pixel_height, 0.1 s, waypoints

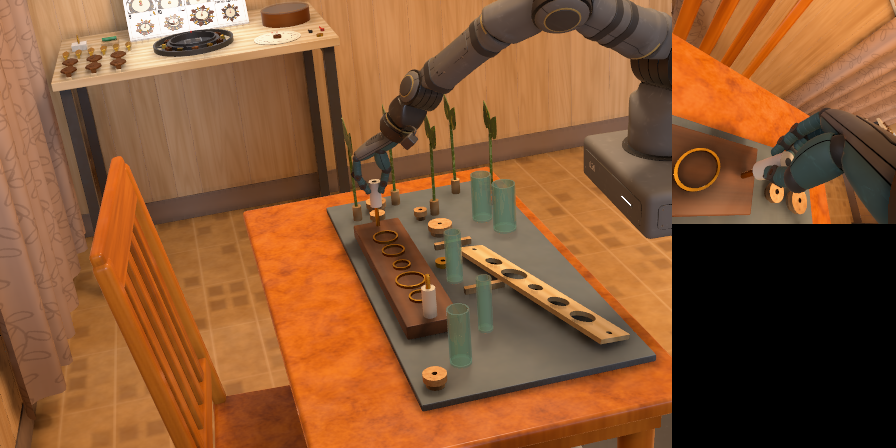R -8 723 1643, 2 100 4, -95 1 31, 12, tips 13 26 104, 18 50 104, 3 53 105. Base. Camera 845, -5 43 90, 99 11 0

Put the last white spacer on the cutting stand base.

R374192112500500500488t500513496i499493497m501493497 B501501500
